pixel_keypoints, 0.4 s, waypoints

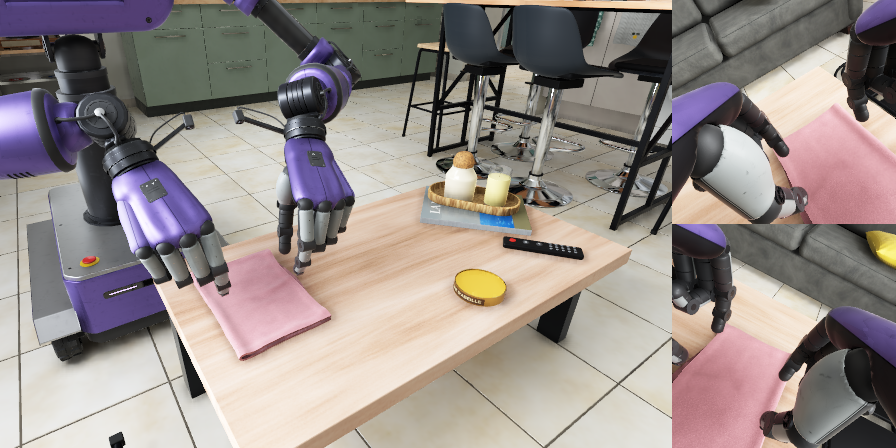R -243 100 841, 18 78 60, 58 40 -71, 35, tips 27 39 217, 27 124 219, 11 76 130, -17 71 116, -37 68 105. L -92 63 903, -21 91 37, -45 -42 79, 35, tips 26 -40 218, 27 -125 219, 11 -76 130, -17 -71 116, -37 -68 104. Camera 584, 0 -88 -48

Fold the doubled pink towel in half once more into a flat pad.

R356513505376574501383593504t500500500i500499500m500500500r500500499l500500499 L469471521453539518465556521t500500500i500500500m500500500r500500500l500500500
